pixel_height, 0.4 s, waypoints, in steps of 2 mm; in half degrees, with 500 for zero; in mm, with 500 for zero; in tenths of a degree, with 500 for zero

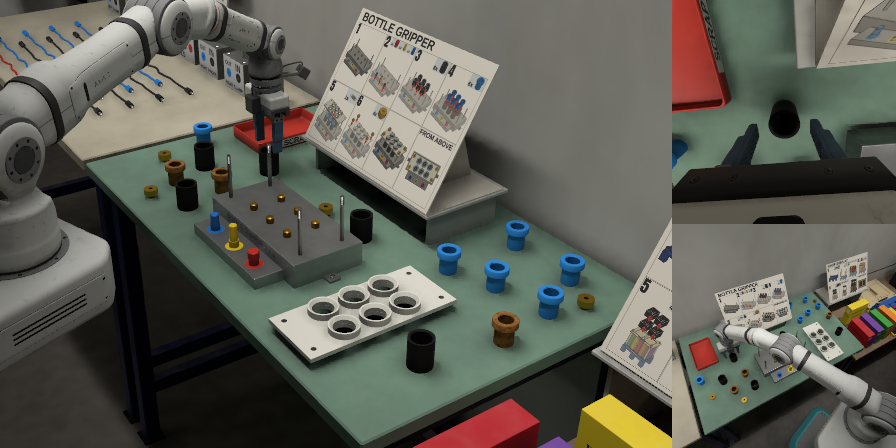R -143 835 1815, 0 100 0, 56 0 -83, 66. Base. Camera 1731, 0 50 87, 100 -1 0

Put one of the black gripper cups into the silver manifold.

R268155431500500500490 B500500500
